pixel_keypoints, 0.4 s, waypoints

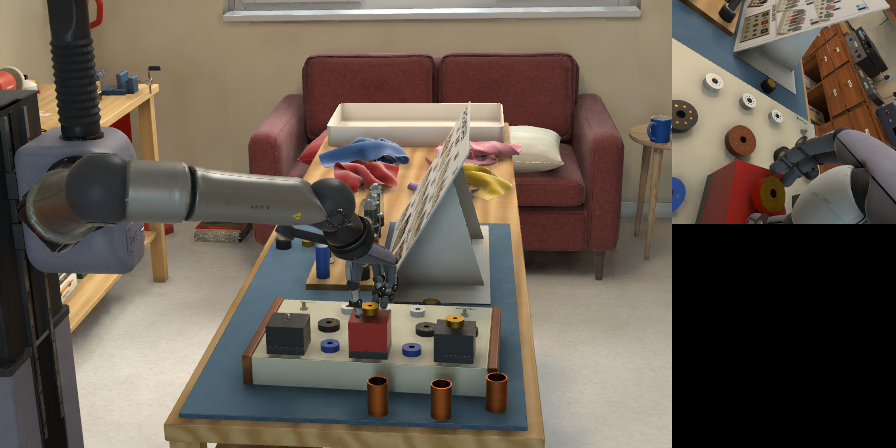R 48 116 1524, 2 95 31, 66 -24 71, 34, tips 13 16 104, 20 62 105, 5 63 105, -9 34 55. Base. Camera 718, -3 -95 -31

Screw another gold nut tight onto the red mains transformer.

R531500500537630496527607506t500500500i500500500m500499500r500500499 B500500500
